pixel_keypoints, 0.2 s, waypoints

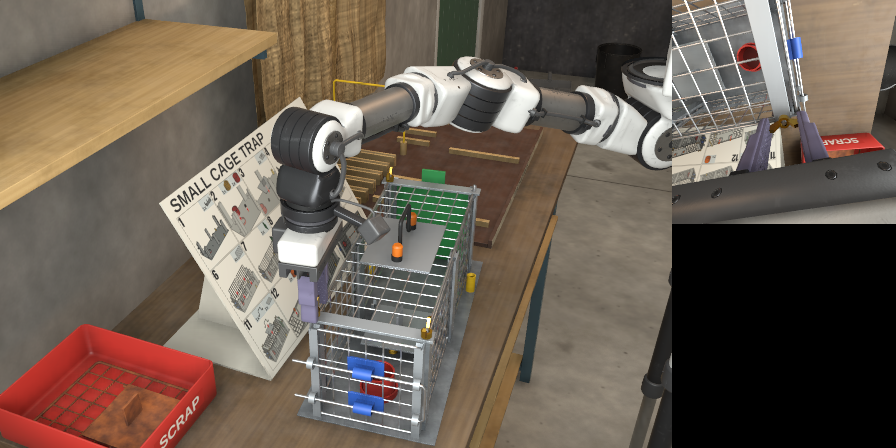R -27 100 919, 2 86 51, -27 50 -82, 31. Base. Camera 732, -2 -86 -51

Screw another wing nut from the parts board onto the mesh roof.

R474494500481609486475623514 B500500500
